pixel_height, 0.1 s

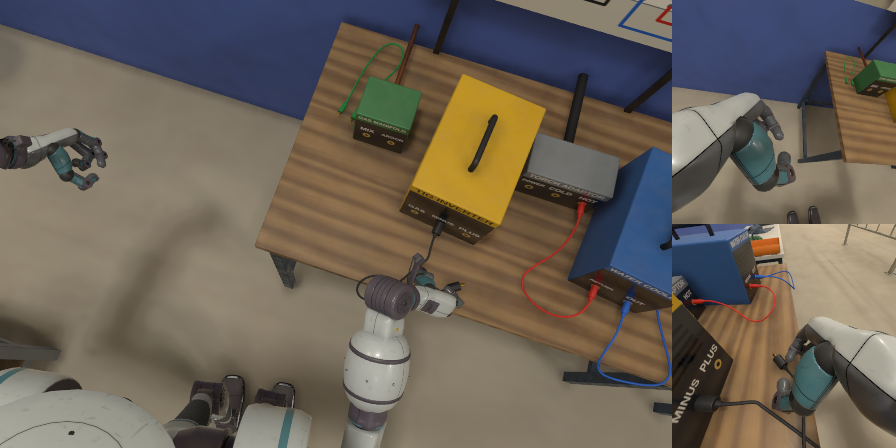R 298 1305 210, 21 82 53, 80 17 -58, 19, tips 24 31 133, 25 86 135, 9 54 93. L -504 1111 423, 56 74 -37, -6 -40 -91, 13, tips 24 -35 133, 26 -82 135, 9 -55 93. Base. Camera 1381, 3 96 27, 100 -3 0

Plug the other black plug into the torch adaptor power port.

R439296074496505488501t500500500m500500500 L099173269500500500500 B500500500
